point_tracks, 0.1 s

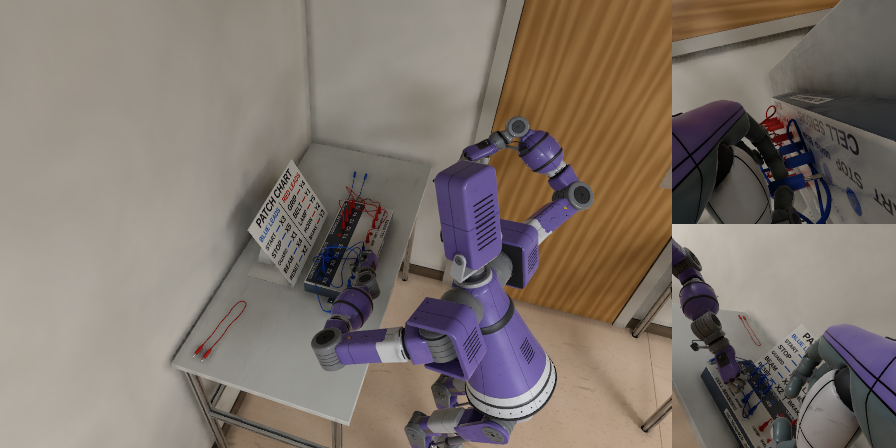R 438 -160 1649, -25 74 63, -93 -1 -36, 10, tips 17 29 107, 18 65 107, 6 43 75, -10 41 66. L 73 135 1816, -59 -18 79, -75 47 -46, 0, tips 18 -35 106, 20 -56 108, 6 -45 63, -10 -43 56. Base. Camera 1466, -1 -71 -70
0: (481.0, 145.6, 1.574)
1: (469.0, 175.7, 1.655)
2: (461.5, 175.2, 1.644)
3: (0.017, 0.029, 0.107)
4: (0.018, 0.065, 0.107)
5: (0.006, 0.043, 0.075)
6: (-0.010, 0.041, 0.066)
10: (376.2, 267.7, 1.721)
11: (352.8, 260.9, 1.811)
12: (356.8, 258.2, 1.820)
13: (0.018, -0.035, 0.106)
14: (0.020, -0.056, 0.108)
15: (0.006, -0.045, 0.063)
16: (-0.010, -0.043, 0.056)
base: (0.000, 0.000, 0.000)

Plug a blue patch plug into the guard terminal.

5: (0.005, 0.043, 0.074)
6: (-0.010, 0.041, 0.065)
10: (376.0, 267.7, 1.723)
11: (352.7, 260.9, 1.813)
12: (356.6, 258.2, 1.822)
13: (0.019, -0.043, 0.102)
14: (0.021, -0.048, 0.103)
15: (0.006, -0.044, 0.063)
16: (-0.010, -0.043, 0.055)
